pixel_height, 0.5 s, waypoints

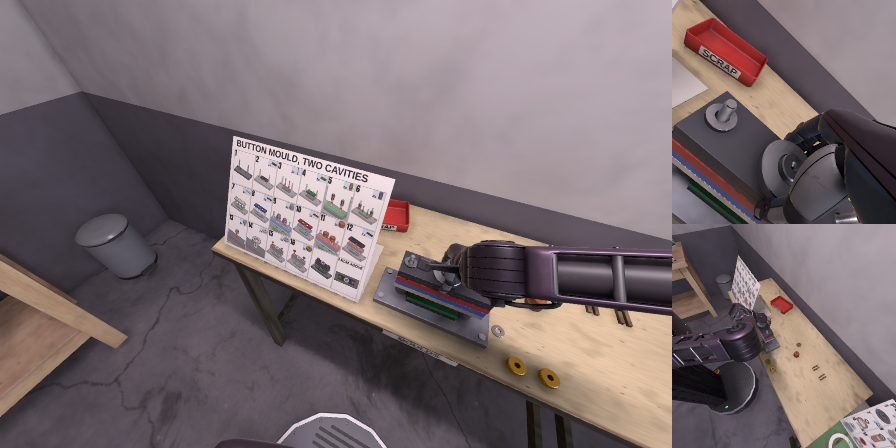R 219 434 267, -3 100 1, 39 0 92, 52, tips 13 10 105, 17 74 107, 4 74 106, -10 74 102, -23 73 92. Base. Camera 559, 0 72 69, 100 0 0

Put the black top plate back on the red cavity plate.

R443277122499500501509t500496500i500505500m500505500r500505500l500504499 B500500500
